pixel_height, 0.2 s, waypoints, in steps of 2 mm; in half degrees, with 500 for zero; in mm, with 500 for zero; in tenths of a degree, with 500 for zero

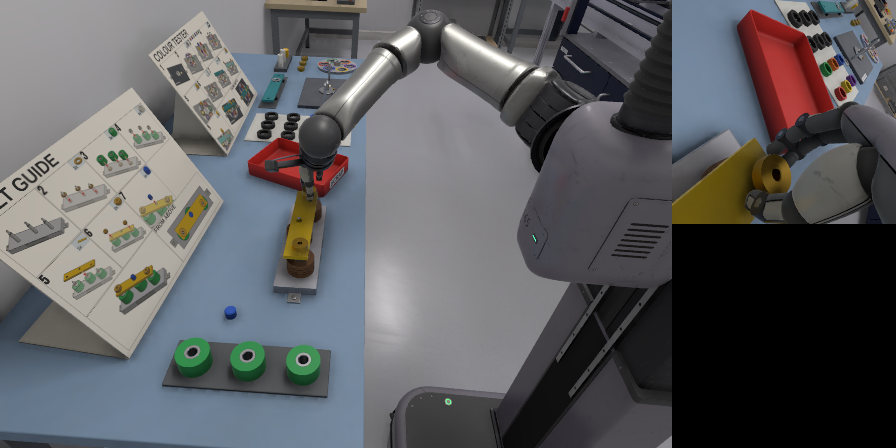R -42 504 709, 0 100 0, -14 0 99, 28, tips 13 18 104, 20 59 105, 5 59 105, -8 34 55. Base. Camera 1396, 2 64 77, 100 -3 0

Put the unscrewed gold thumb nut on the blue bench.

R308189446500501500481t500508500i499495500m500495500 B500500500
